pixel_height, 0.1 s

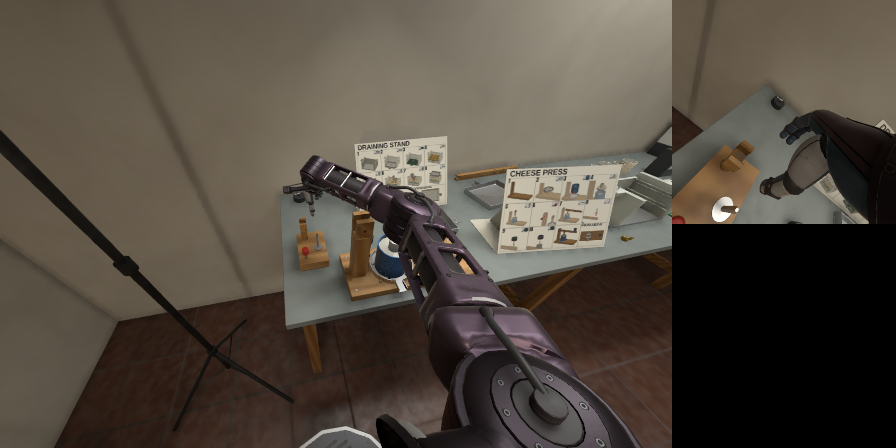R -84 453 591, 0 100 0, -23 0 97, 58, tips 13 4 104, 20 75 105, 5 74 106, -8 34 55, -18 33 50. Base. Head -30 42. Camera 635, 0 67 74, 100 0 0

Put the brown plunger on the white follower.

R302212155500500500501t500500500i500500500m500500500r500500500l501500500 B500500500
